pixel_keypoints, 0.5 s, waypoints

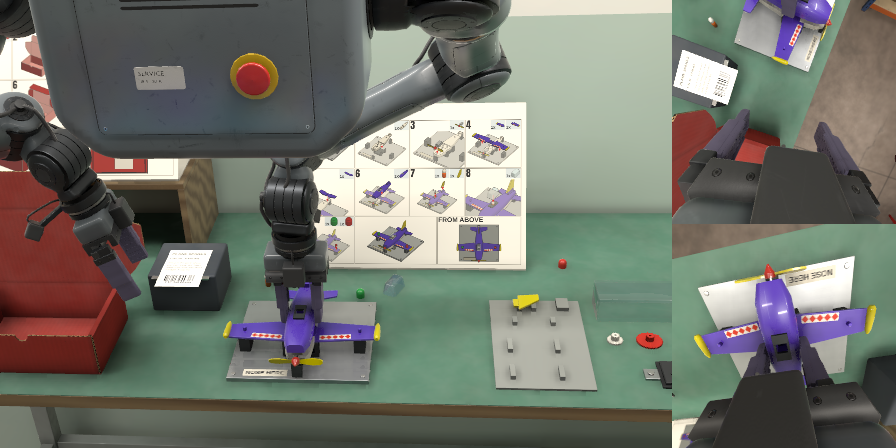R -55 142 1494, 6 86 50, -99 1 10, 43. L -308 72 1409, 39 78 49, 8 50 -86, 94. Base. Camera 1737, -5 -86 -50

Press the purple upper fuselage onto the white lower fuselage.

R460538501480632502452632500 L257476500
